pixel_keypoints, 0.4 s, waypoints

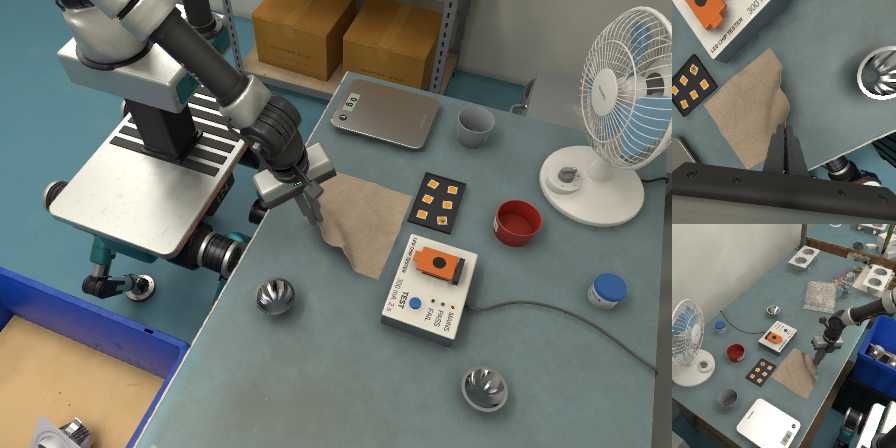R -41 -15 1010, 20 47 86, -89 46 -5, 3. Camera 890, -1 -56 -83

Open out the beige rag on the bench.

R440461512471498510458509512
